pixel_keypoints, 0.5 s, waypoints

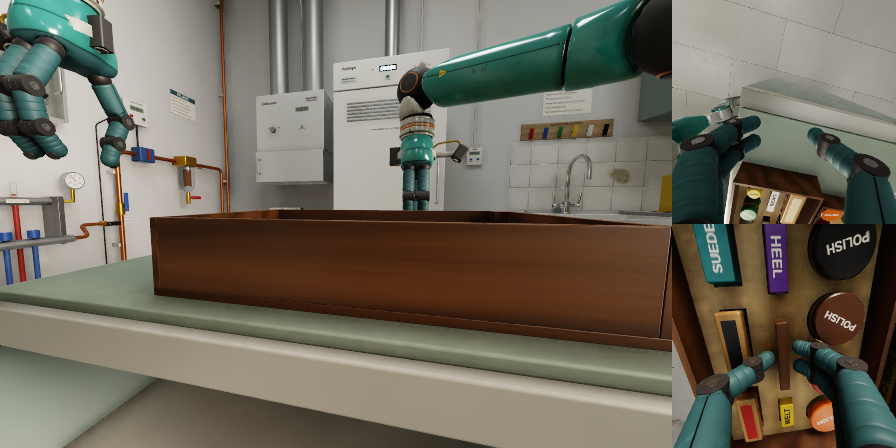R 139 -4 453, -3 100 -2, -28 -2 -96, 19, tips 0 -19 145, 12 17 147, -12 17 147. L -282 -83 283, 0 100 9, 5 -9 99, 51, tips 0 35 146, 12 -33 147, -12 -33 147. Base. Camera 938, 0 -100 -9

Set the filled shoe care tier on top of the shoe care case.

R579394500577496481577495521t500506501i500492500m500492500 L235213500277395507205374490t500500500i500500500m500500500 B500500500
